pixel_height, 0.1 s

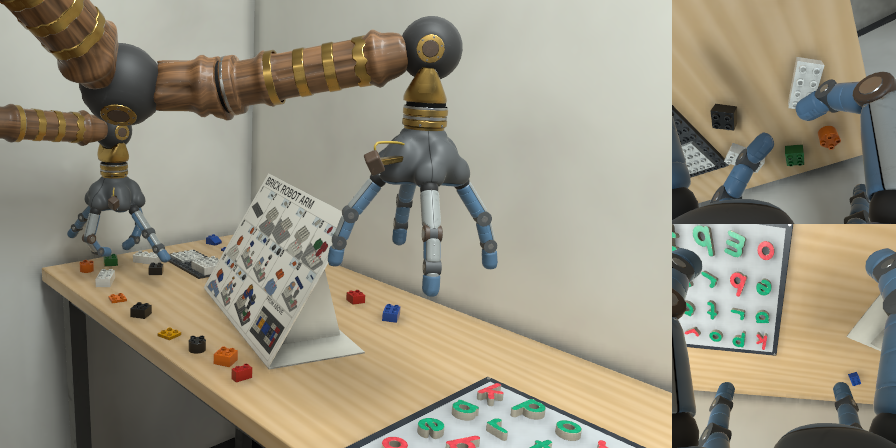R 123 271 891, 0 100 0, -9 0 100, 195, tips 0 -110 179, 109 0 179, 0 109 179, -109 0 179. L -483 473 1471, 0 100 2, -48 1 -88, 40, tips 0 30 163, 146 0 157, 0 -30 163, -146 0 157. Base. Camera 540, 1 25 97, 100 -5 0

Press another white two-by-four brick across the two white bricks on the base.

R413255269t500500500 L106254065498518500500t500499500i499500500m500501500r500500500 B500500500
